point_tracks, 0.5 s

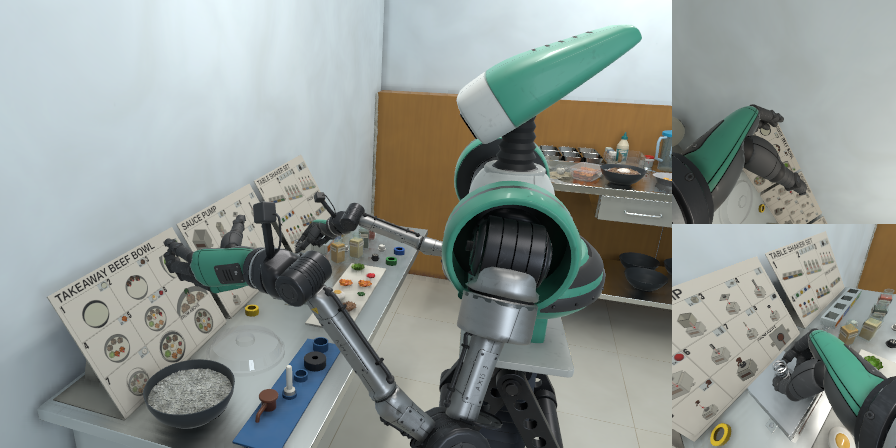R -110 67 1634, -71 68 20, -7 -35 93, 9, tips 15 29 124, 15 63 126, 7 44 65, -10 42 58, -22 41 53. L -208 16 875, -34 -42 84, 91 -36 18, 96, tips 15 12 123, 21 -106 124, 4 -106 125, -13 -107 122, -28 -104 102. Base. Camera 797, 1 -94 -35
0: (326.3, 218.0, 1.611)
1: (298.0, 247.3, 1.621)
2: (297.9, 243.5, 1.648)
3: (0.015, 0.029, 0.124)
4: (0.015, 0.063, 0.126)
5: (0.007, 0.044, 0.065)
6: (-0.010, 0.042, 0.058)
7: (-0.022, 0.041, 0.053)
10: (216.7, 270.1, 0.774)
11: (239.4, 219.7, 0.886)
12: (169.7, 246.2, 0.864)
13: (0.015, 0.012, 0.123)
14: (0.021, -0.106, 0.124)
15: (0.004, -0.106, 0.125)
16: (-0.013, -0.107, 0.122)
17: (-0.028, -0.104, 0.102)
base: (0.000, 0.000, 0.000)

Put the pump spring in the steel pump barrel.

0: (328.0, 222.3, 1.616)
1: (298.7, 250.0, 1.629)
2: (298.6, 247.3, 1.648)
3: (0.016, 0.034, 0.123)
4: (0.016, 0.057, 0.124)
5: (0.006, 0.044, 0.064)
6: (-0.010, 0.043, 0.058)
7: (-0.021, 0.041, 0.053)
10: (216.9, 270.0, 0.774)
11: (239.5, 219.6, 0.886)
12: (169.9, 246.2, 0.864)
